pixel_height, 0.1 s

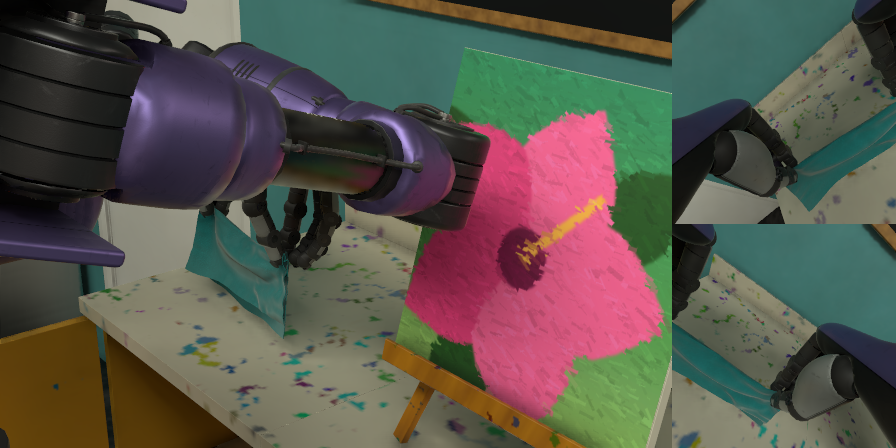R -91 656 1617, 0 100 0, 86 0 52, 0, tips 26 67 218, 37 90 220, 7 89 218, -22 88 213, -48 92 191. L -227 655 1844, 0 100 0, -86 0 -51, 0, tips 26 -67 218, 37 -90 220, 7 -87 219, -22 -88 213, -48 -92 191. Camera 824, -1 36 93, 100 2 0

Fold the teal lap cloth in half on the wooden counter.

R298252155500500500500t501514496i499491497m500499500r500501500 L226205156500500500500t502487496i499509497m500502499r500499500
